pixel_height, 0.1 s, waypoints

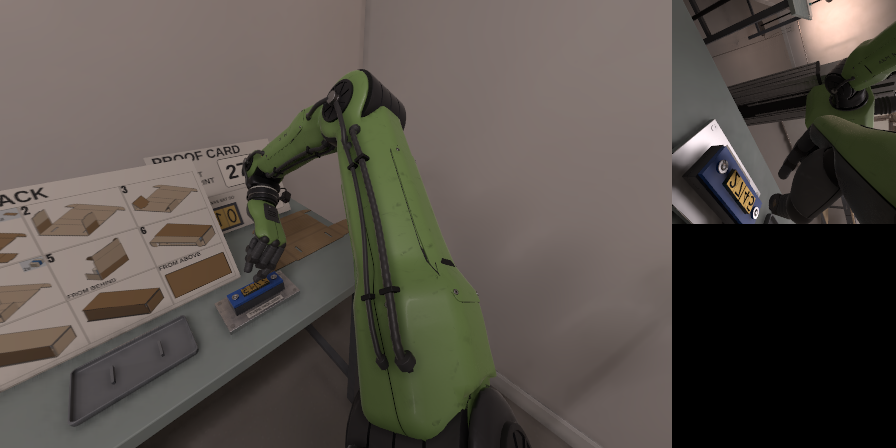R -165 334 365, -45 78 -43, 67 -2 -74, 10, tips 14 29 124, 16 64 125, 7 44 67, -10 41 60. Base. Head -58 31. Camera 425, 0 52 85, 100 0 0

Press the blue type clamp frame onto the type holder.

R254264128503499501527t500482501i499518501m499501505r500499505 B500500500 E504502
